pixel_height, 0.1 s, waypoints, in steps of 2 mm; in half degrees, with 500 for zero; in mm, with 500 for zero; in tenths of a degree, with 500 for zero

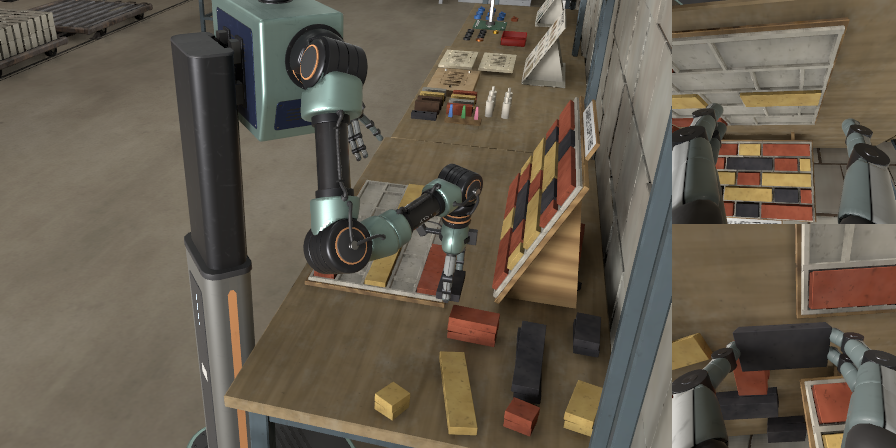R 253 837 1281, 1 100 4, 28 -4 96, 93, tips 0 -55 146, 12 55 147, -12 55 147. L 101 758 1857, 49 85 -21, 39 0 92, 126, tips 0 75 145, 12 -74 147, -12 -74 147. Base. Camera 1791, 0 48 88, 100 0 0

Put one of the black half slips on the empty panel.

R447273477500501500485t500530497i500476499m500477499 L369144517 B500500500
